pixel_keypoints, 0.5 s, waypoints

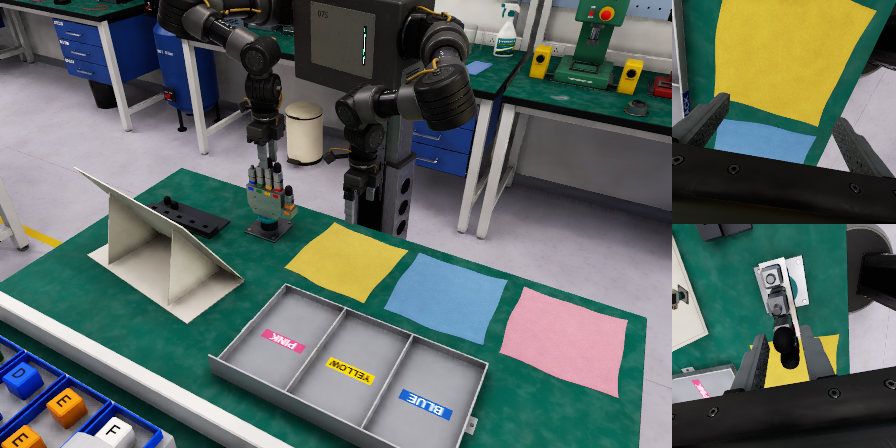R -184 -173 1398, -2 81 59, 47 -51 72, 34. L 62 -43 1316, -2 81 59, 47 -52 72, 110. Base. Camera 924, 1 -81 -59

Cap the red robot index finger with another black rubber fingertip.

R424322485 L525413500
